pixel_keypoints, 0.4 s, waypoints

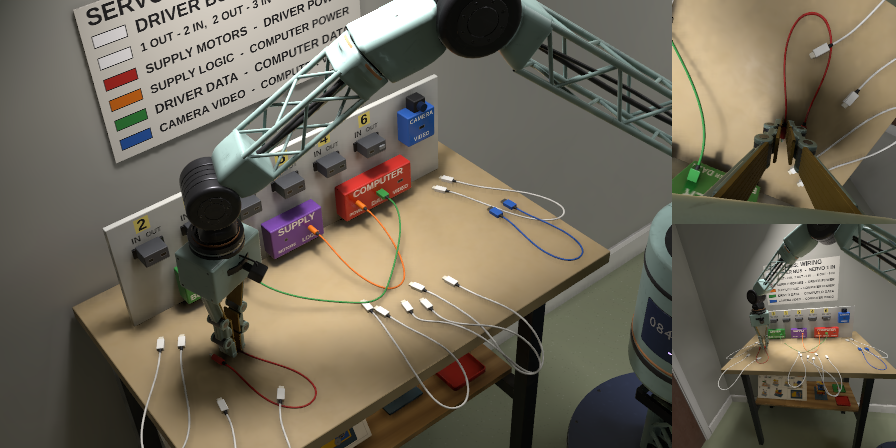R -185 205 1623, 2 75 67, -57 55 -60, 10. Base. Camera 1198, -8 -77 -64

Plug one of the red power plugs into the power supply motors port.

R388590493398656492391667495 B500500500
